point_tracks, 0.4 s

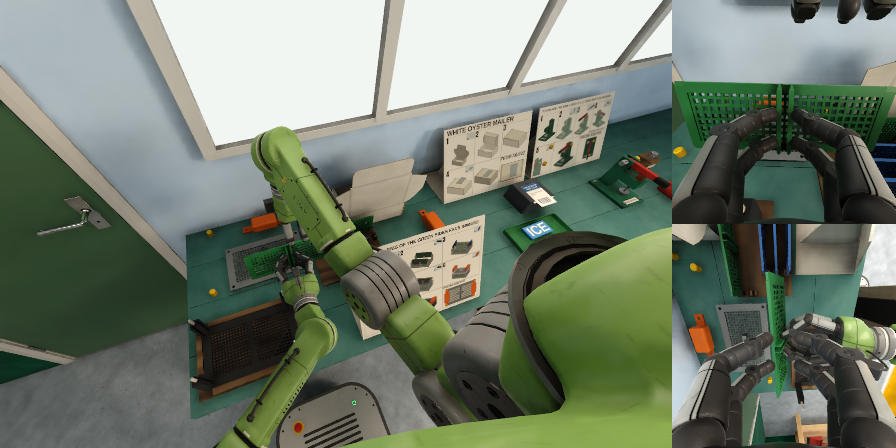R -106 22 701, 2 63 78, 33 73 -60, 22, tips 18 -19 147, 18 19 146, -18 19 147, -18 -19 147. L -128 108 778, -34 -55 76, 93 -28 22, 12, tips 19 14 146, 18 -13 146, -18 -13 146, -18 14 146. Base. Head -20 53. Camera 1674, 0 -60 -80
0: (287.2, 199.3, 0.608)
1: (292.5, 225.6, 0.714)
2: (296.4, 237.6, 0.689)
3: (0.018, -0.019, 0.147)
4: (0.018, 0.019, 0.146)
5: (-0.018, 0.019, 0.147)
6: (-0.018, -0.019, 0.147)
10: (300.9, 291.3, 0.687)
11: (295.9, 258.6, 0.781)
12: (285.2, 262.0, 0.774)
13: (0.019, 0.014, 0.146)
14: (0.018, -0.013, 0.146)
15: (-0.018, -0.013, 0.146)
16: (-0.018, 0.014, 0.146)
base: (0.000, 0.000, 0.000)
head: (-0.350, 0.931)

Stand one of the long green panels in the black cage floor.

0: (281.9, 201.5, 0.605)
1: (287.8, 227.8, 0.710)
2: (291.5, 239.9, 0.685)
10: (308.2, 296.0, 0.686)
11: (299.9, 257.1, 0.760)
12: (293.0, 259.2, 0.756)
13: (0.018, -0.005, 0.137)
14: (0.018, 0.012, 0.133)
15: (-0.018, 0.012, 0.133)
16: (-0.018, -0.010, 0.133)
